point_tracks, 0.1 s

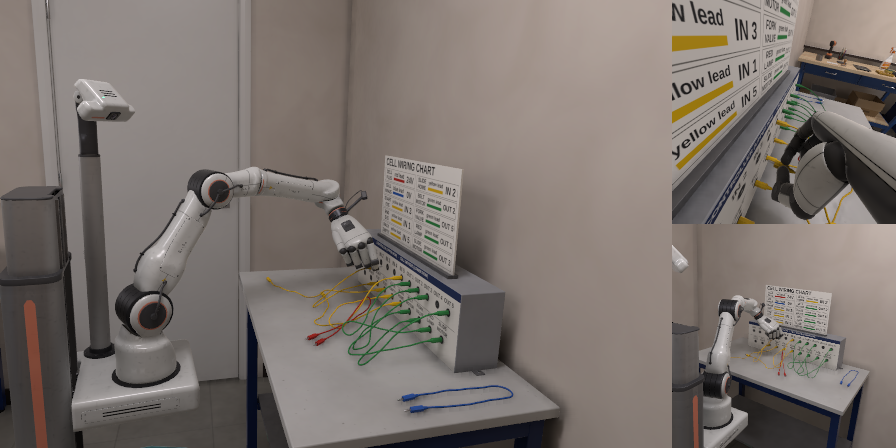R 118 146 1543, 37 88 29, 26 20 -95, 0, tips 25 53 154, 26 78 157, 9 64 89, -14 62 79, -32 59 72. Base. Camera 573, 4 -98 -20
0: (358.6, 236.0, 1.508)
1: (371.0, 268.1, 1.552)
2: (373.0, 270.0, 1.534)
3: (0.025, 0.053, 0.154)
4: (0.026, 0.078, 0.157)
5: (0.009, 0.064, 0.089)
6: (-0.014, 0.062, 0.079)
7: (-0.032, 0.059, 0.072)
base: (0.000, 0.000, 0.000)

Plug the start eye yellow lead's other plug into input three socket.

0: (362.1, 234.8, 1.510)
1: (371.6, 268.1, 1.553)
2: (373.7, 269.9, 1.534)
3: (0.028, 0.066, 0.148)
4: (0.028, 0.067, 0.151)
6: (-0.015, 0.062, 0.078)
7: (-0.031, 0.059, 0.072)
